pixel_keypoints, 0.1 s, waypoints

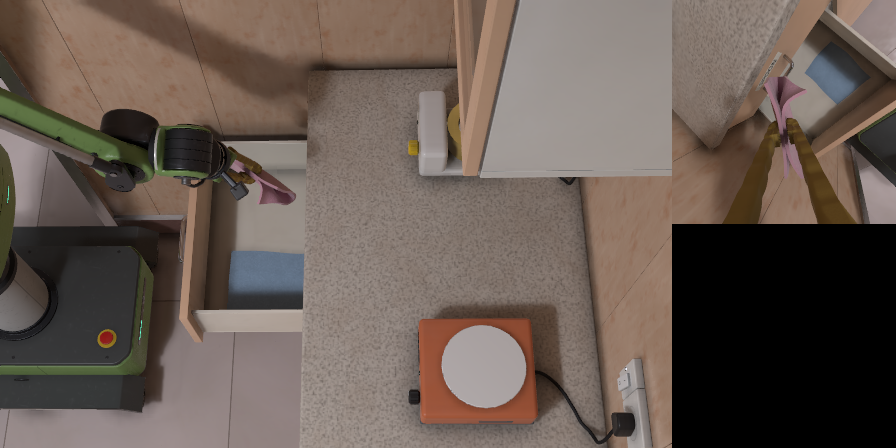R -162 -97 1714, 31 7 95, -56 82 12, 5. Camera 1923, -4 -40 -92

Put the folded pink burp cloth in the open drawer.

R391396522416404523412417522
